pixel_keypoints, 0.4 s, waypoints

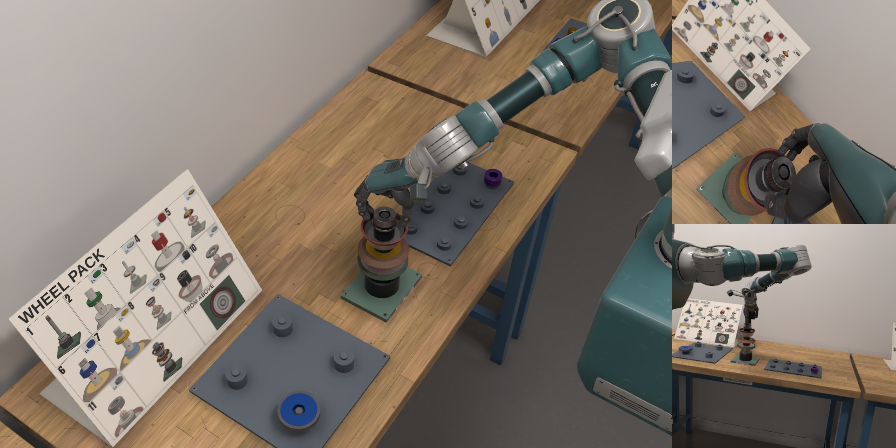R 91 -14 1440, 3 68 73, -92 -26 28, 53, tips 15 13 124, 24 80 125, 6 80 125, -10 40 66, -21 40 59. Base. Camera 1244, -2 -69 -73

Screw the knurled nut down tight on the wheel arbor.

R549415501568487506527485496t500499500i500500500m500500500r500500500l500500500 B500500500
